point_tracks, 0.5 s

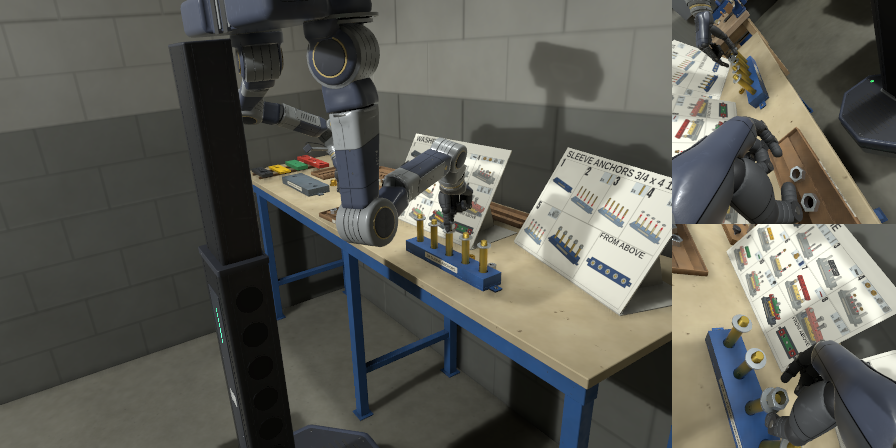R 298 -4 1263, 9 93 35, 37 -36 86, 26, tips 15 19 124, 15 75 126, 7 44 74, -10 40 66, -22 40 59. L 36 -88 1614, 8 93 36, -49 -28 83, 19, tips 17 -23 107, 17 -71 108, 6 -43 74, -10 -40 66, -21 -39 59. Base. Camera 595, -8 -93 -35
0: (448.4, 177.2, 1.221)
1: (447.0, 224.5, 1.243)
2: (450.0, 218.4, 1.283)
3: (0.015, 0.019, 0.124)
4: (0.015, 0.075, 0.126)
5: (0.007, 0.044, 0.074)
6: (-0.010, 0.040, 0.066)
7: (-0.022, 0.040, 0.059)
10: (343.2, 161.7, 1.571)
11: (342.9, 195.3, 1.630)
12: (348.9, 198.0, 1.598)
13: (0.017, -0.023, 0.107)
14: (0.017, -0.071, 0.108)
15: (0.006, -0.043, 0.074)
16: (-0.010, -0.040, 0.066)
17: (-0.021, -0.039, 0.059)
base: (0.000, 0.000, 0.000)

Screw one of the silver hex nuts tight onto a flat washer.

0: (448.1, 177.5, 1.220)
1: (455.2, 223.7, 1.245)
2: (441.4, 219.9, 1.279)
5: (0.007, 0.043, 0.073)
7: (-0.021, 0.039, 0.059)
10: (343.3, 161.7, 1.571)
11: (343.1, 195.3, 1.630)
12: (349.0, 198.0, 1.597)
14: (0.016, -0.071, 0.107)
15: (0.006, -0.043, 0.073)
16: (-0.010, -0.040, 0.065)
